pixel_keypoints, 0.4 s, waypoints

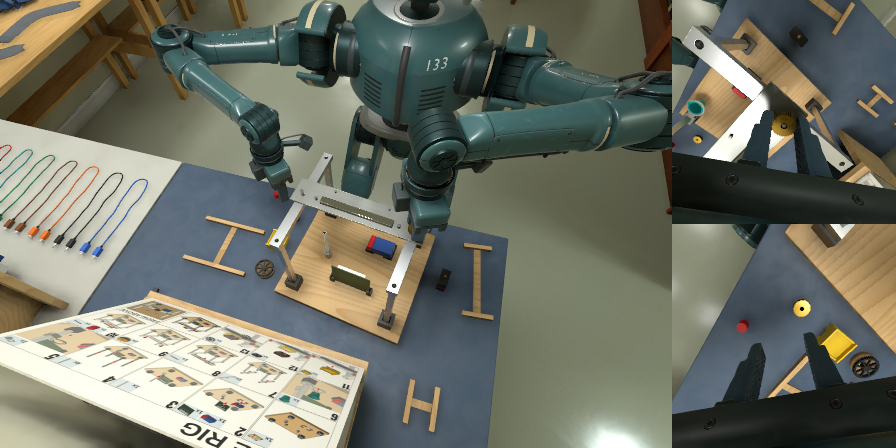R -138 -82 877, 5 53 85, 51 71 -48, 42. L 138 5 624, 7 52 85, 10 85 -52, 24. Base. Camera 805, -6 -51 -86

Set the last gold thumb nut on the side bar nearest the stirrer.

R447429535449463531462487534 L588439500579510510577495490 B500500500
